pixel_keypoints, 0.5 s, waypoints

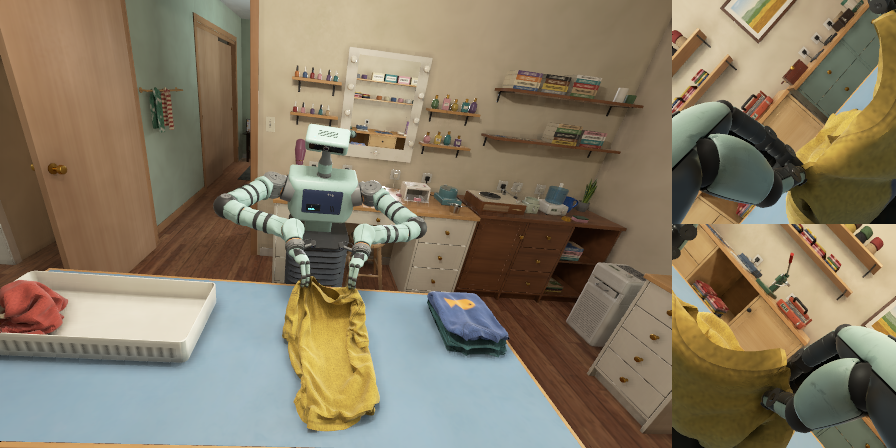R -101 189 961, 6 100 -7, 33 -9 -94, 0, tips 16 39 102, 18 50 106, 5 46 104. L 51 201 979, -17 98 -10, 8 11 99, 0, tips 16 -39 102, 18 -46 105, 6 -40 103. Base. Camera 1514, 11 -91 -41

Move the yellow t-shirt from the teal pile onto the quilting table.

R465543595466593600467594602t503531478i498470483m499489494 L515548593510597598510598600t503468478i498525485m498508495 B500500500
